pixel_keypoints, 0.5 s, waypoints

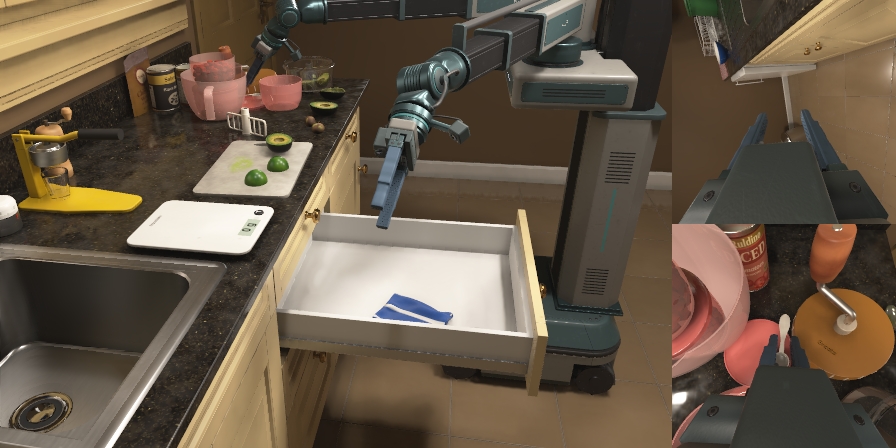R -258 -422 1747, -53 65 54, 29 -46 84, 18. L 66 -19 863, -31 87 -39, 18 45 87, 50. Camera 1420, -3 -88 -48

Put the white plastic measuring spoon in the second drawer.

R418245510409307509415302509 L566379500
